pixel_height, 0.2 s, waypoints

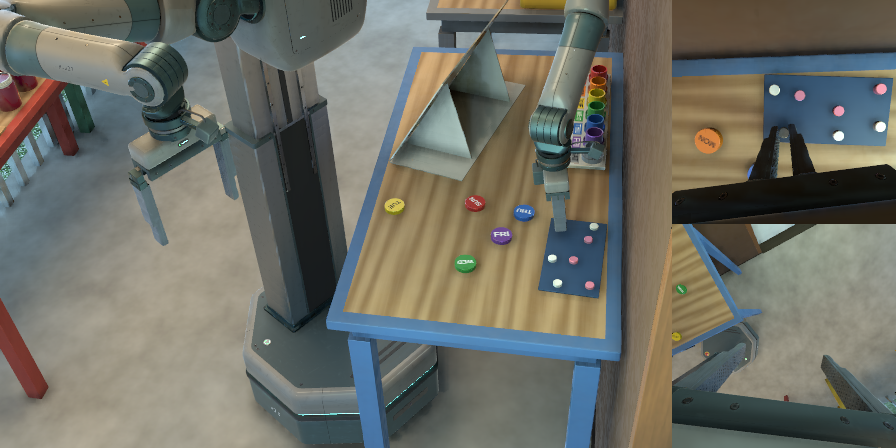R -323 898 1039, 0 100 0, -74 0 -68, 128. L 337 1326 1404, 12 99 -1, -12 0 -99, 16. Base. Camera 1356, -8 67 74, 99 11 0

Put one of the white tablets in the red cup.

R196211458500500500500 L562200047500500500484 B500500500
